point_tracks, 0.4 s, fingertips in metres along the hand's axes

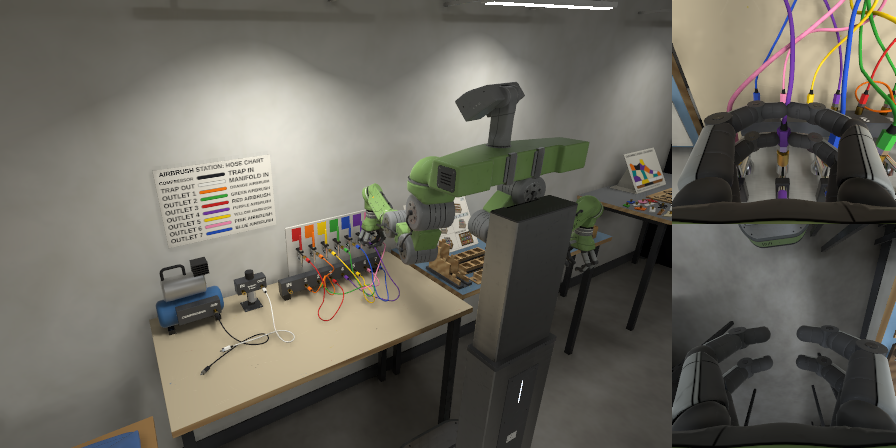R 937 172 1562, 2 92 39, -41 -34 84, 25, tips 18 -21 131, 18 21 130, -18 21 131, -18 -21 131. L 164 104 1803, 2 92 38, -88 20 -43, 0, tips 19 8 131, 18 -5 130, -18 -12 129, -18 12 129. Base. Camera 982, -3 -92 -39
0: (580.3, 239.1, 1.515)
1: (579.2, 269.4, 1.543)
2: (568.6, 264.3, 1.581)
3 thumb: (0.018, -0.021, 0.131)
4 index: (0.018, 0.021, 0.130)
5 middle: (-0.018, 0.021, 0.131)
6 ring: (-0.018, -0.021, 0.131)
10: (371.5, 221.4, 1.757)
11: (369.4, 246.5, 1.798)
12: (373.1, 245.5, 1.807)
13 thumb: (0.019, 0.008, 0.131)
14 index: (0.018, -0.005, 0.130)
15 middle: (-0.018, -0.012, 0.129)
16 ring: (-0.018, 0.012, 0.129)
base: (0.000, 0.000, 0.000)

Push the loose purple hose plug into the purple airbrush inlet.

0: (580.6, 239.2, 1.514)
1: (579.4, 269.5, 1.542)
2: (568.8, 264.5, 1.580)
6 ring: (-0.018, -0.021, 0.130)
10: (370.0, 220.4, 1.766)
11: (367.9, 245.3, 1.808)
12: (371.5, 244.3, 1.816)
13 thumb: (0.018, -0.010, 0.117)
14 index: (0.018, 0.021, 0.109)
15 middle: (-0.018, 0.013, 0.111)
16 ring: (-0.018, -0.013, 0.112)
